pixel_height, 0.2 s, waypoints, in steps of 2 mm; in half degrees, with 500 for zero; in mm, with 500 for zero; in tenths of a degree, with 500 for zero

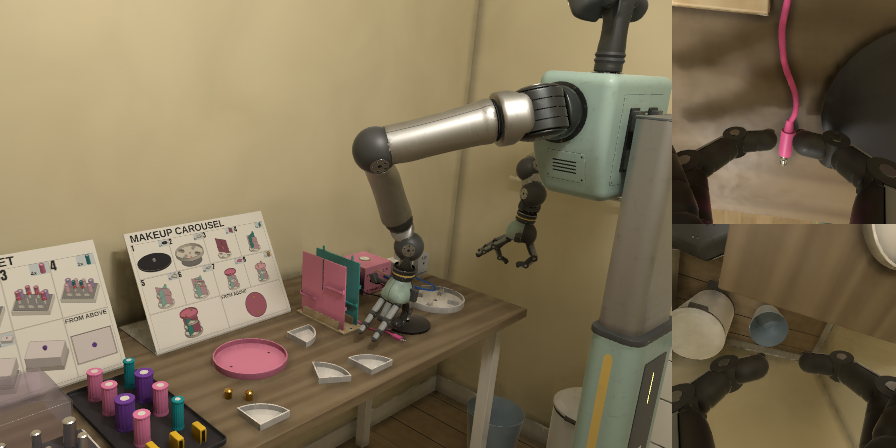R 578 593 1770, -12 99 8, -93 -14 34, 22, tips 0 -21 129, 23 103 129, 0 19 130, -23 102 129. L 187 687 1465, -10 99 1, 69 6 72, 11, tips 0 16 128, 23 -101 131, 0 -13 129, -23 -101 131. Base. Camera 1492, 2 27 96, 100 -6 0

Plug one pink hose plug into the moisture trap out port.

R510264449500500500501t500500500i500500500m500500500r500500500 L391332396502498502501t500500501i500499499m500499502r500499498 B500500500
